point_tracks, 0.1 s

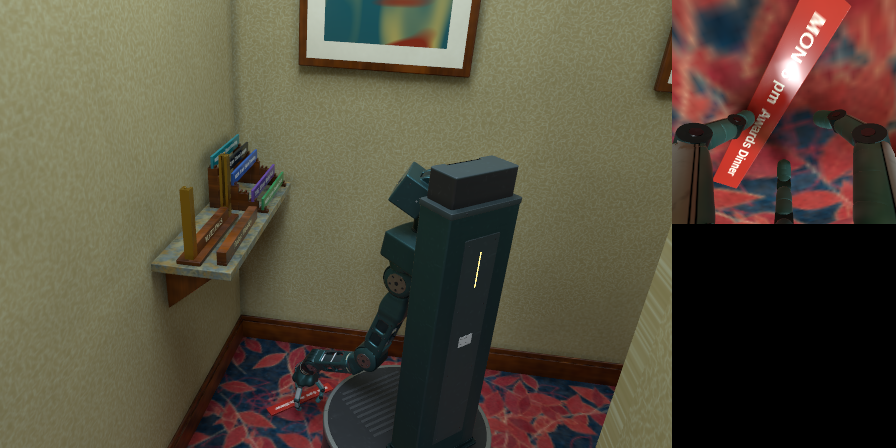R -119 678 2095, -3 92 39, 56 34 -75, 78, tips 0 -48 152, 41 24 152, -41 24 153. Base. Camera 1529, 5 -91 -42
0: (304.6, 373.4, 2.048)
1: (297.8, 391.2, 2.132)
2: (311.0, 406.1, 2.058)
3: (0.000, -0.048, 0.152)
4: (0.041, 0.024, 0.152)
5: (-0.041, 0.024, 0.153)
base: (0.000, 0.000, 0.000)

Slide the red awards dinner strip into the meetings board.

0: (304.1, 373.8, 2.048)
1: (297.4, 391.6, 2.133)
2: (310.6, 406.6, 2.058)
5: (-0.041, 0.024, 0.152)
